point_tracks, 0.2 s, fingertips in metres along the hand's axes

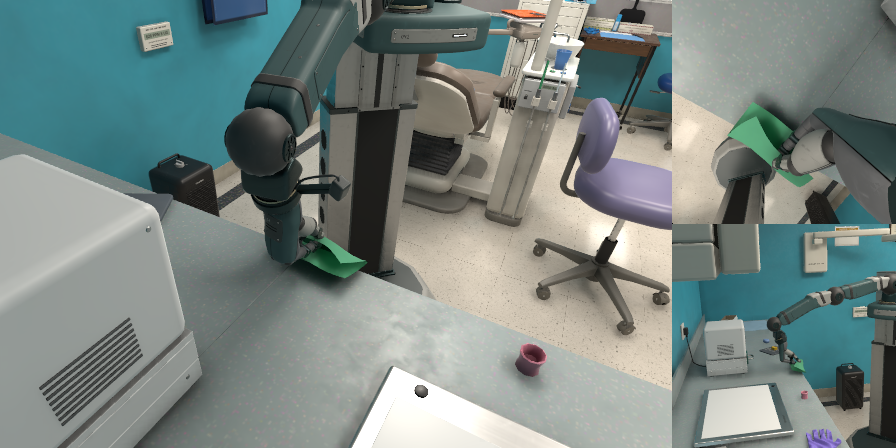R -31 24 677, 45 4 89, -44 88 18, 0, tips 13 41 125, 16 55 127, 6 45 63. Camera 450, 4 -82 -58
0: (272.1, 237.2, 0.570)
1: (318.5, 232.8, 0.675)
2: (313.1, 243.7, 0.679)
3 thumb: (0.013, 0.041, 0.125)
4 index: (0.016, 0.055, 0.127)
5 middle: (0.006, 0.045, 0.063)

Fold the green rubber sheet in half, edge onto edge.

0: (268.3, 240.1, 0.546)
1: (315.0, 243.2, 0.653)
2: (309.0, 254.7, 0.655)
3 thumb: (0.017, 0.057, 0.119)
4 index: (0.019, 0.036, 0.119)
5 middle: (0.006, 0.044, 0.063)
